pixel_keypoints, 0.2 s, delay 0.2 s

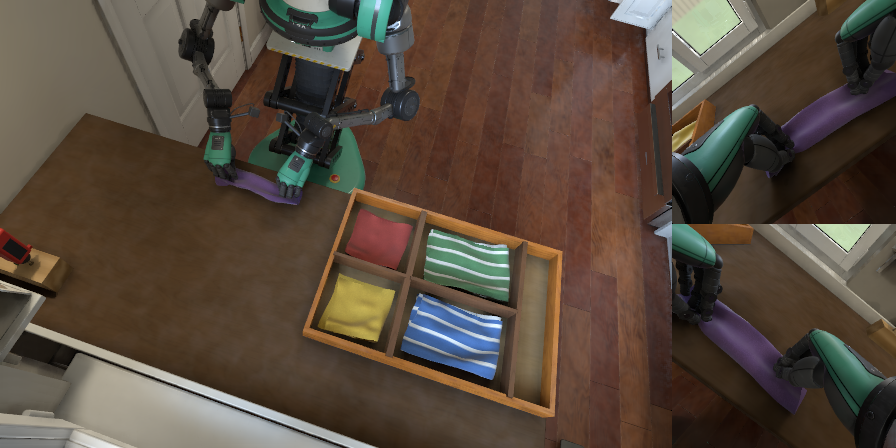R -305 -146 1208, 7 54 84, -12 84 -53, 0, tips 14 45 125, 23 50 126, 4 47 126, -13 47 122, -28 48 110. L -154 -102 1198, -25 48 84, 45 -71 54, 0, tips 16 -35 125, 22 -49 125, 4 -51 124, -12 -48 121, -27 -49 110. Base. Camera 1764, 7 -47 -88

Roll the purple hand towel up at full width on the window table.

R387379507400417506398425507t502519493i497488495m501495497r500500500l500500500 L455406509450440507448444511t501478492i498510496m500503499r500500500l500500500 B500500500
